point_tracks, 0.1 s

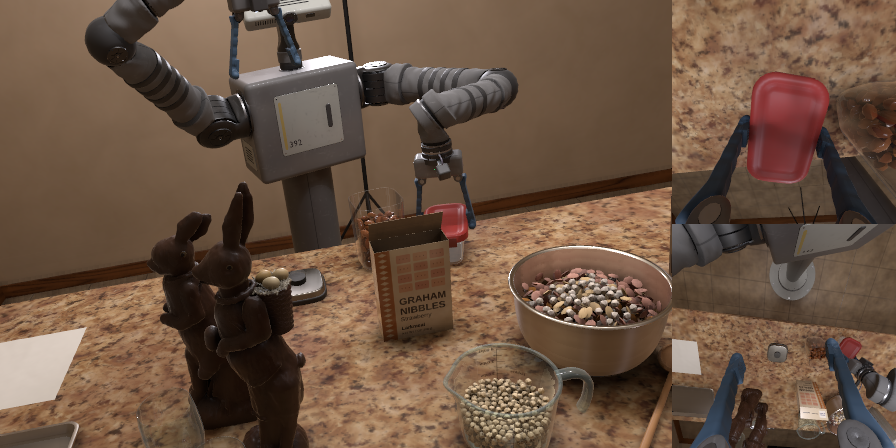R -151 -336 1239, 13 89 43, 90 -28 32, 124. L 243 -2 1284, 18 89 41, -96 8 26, 98. Camera 645, -13 -89 -43
0: (253.7, 6.7, 1.187)
1: (232.0, 72.6, 1.216)
2: (295.5, 59.3, 1.262)
10: (438.6, 171.8, 1.234)
11: (417.8, 224.1, 1.299)
12: (471.7, 220.0, 1.268)

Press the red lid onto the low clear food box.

10: (443.5, 177.1, 1.238)
11: (421.0, 227.6, 1.302)
12: (470.4, 226.8, 1.277)
